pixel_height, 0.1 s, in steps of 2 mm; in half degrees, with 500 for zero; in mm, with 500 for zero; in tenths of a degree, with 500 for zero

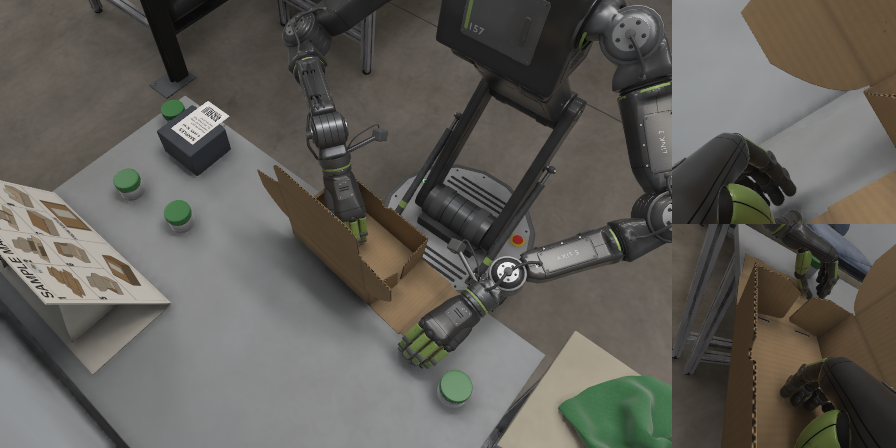R 13 1004 622, 1 100 0, 28 0 -96, 66, tips 16 8 124, 21 90 125, 5 88 124, -13 91 122, -27 93 108. L 117 1001 348, -53 81 -26, 60 57 56, 12, tips 15 -35 123, 21 -62 125, 4 -62 125, -12 -63 122, -27 -65 109. Base. Camera 1801, -2 85 53, 100 2 0

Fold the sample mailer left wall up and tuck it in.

R351224393502500500505t499496500i500500500m499502501r500500500 L416339399500500500505t500505501i500499500m500499500r500500500l500499500 B500500500
